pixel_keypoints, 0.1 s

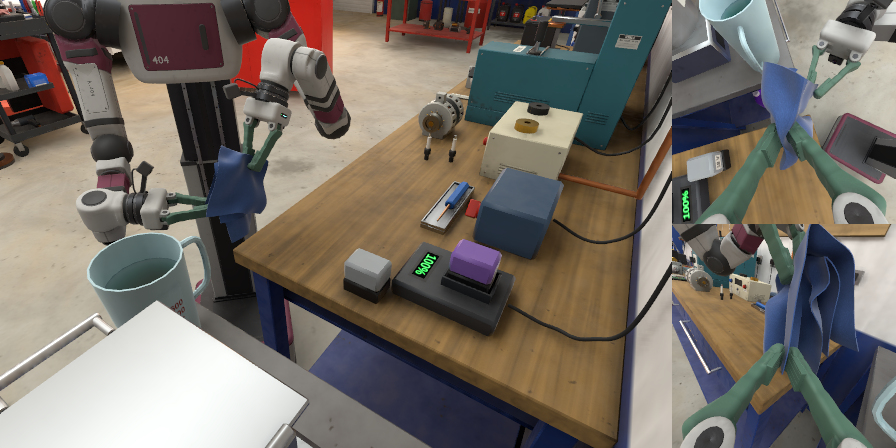R -259 -34 806, 99 -3 16, 15 59 -79, 1. L -166 -119 774, -31 95 10, -81 -31 50, 3. Camera 1453, 0 -81 -59

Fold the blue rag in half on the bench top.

R312475500374470497373477503 L433320500405404513427415487
